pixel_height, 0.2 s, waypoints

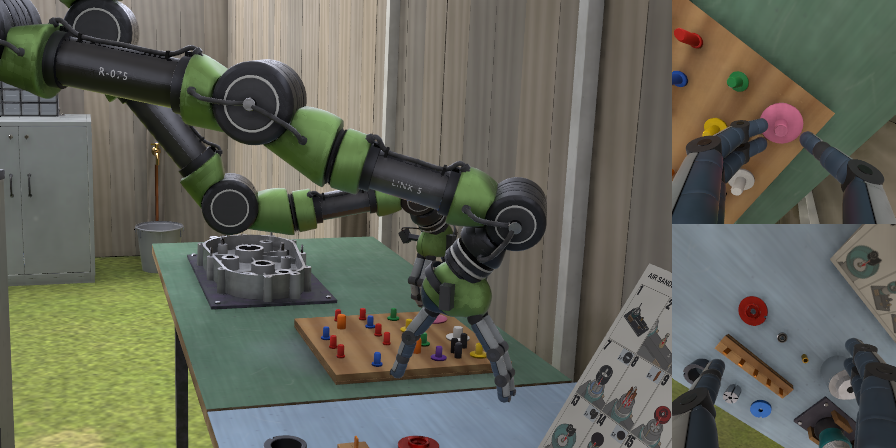R 161 434 1145, 0 100 -1, 90 0 -44, 126, tips 0 -75 146, 12 74 147, -12 74 147. L 206 506 1764, 0 100 0, 69 0 72, 34, tips 0 26 145, 12 -26 146, -12 -26 147. Base. Camera 567, 1 20 98, 100 -3 0

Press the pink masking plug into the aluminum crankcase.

L433298059500500500502t500501500i500499500m500500501 B500500500
